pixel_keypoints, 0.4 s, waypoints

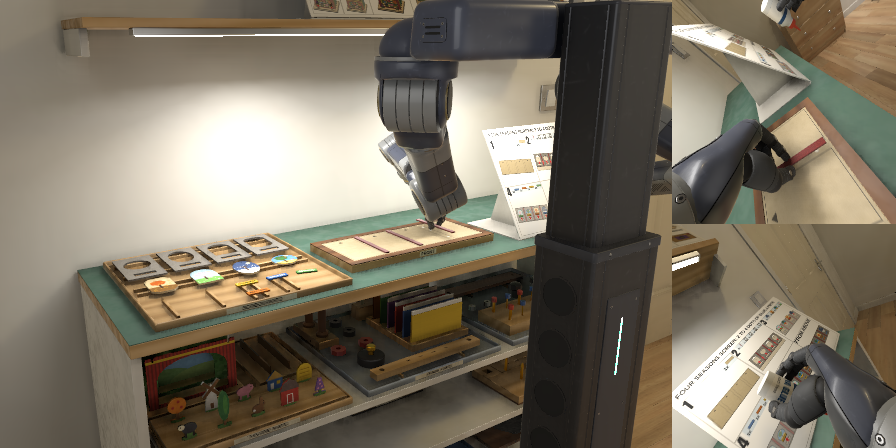R 585 -125 1607, -71 4 70, 68 -21 70, 32, tips 15 20 124, 24 67 125, 6 67 125, -10 43 56, -21 41 51. L 252 -2 1630, 2 96 29, -85 17 -50, 0, tips 16 -36 125, 16 -58 126, 7 -44 69, -10 -41 61, -22 -40 55. Base. Camera 1337, -1 -96 -28

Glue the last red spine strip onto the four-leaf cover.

R778418500726426503733423497t501510498i499495499m501496499r500500500l500499501 L598433501595502502599500500t501495499i501505499m500500500r500500500l500500500 B500500500
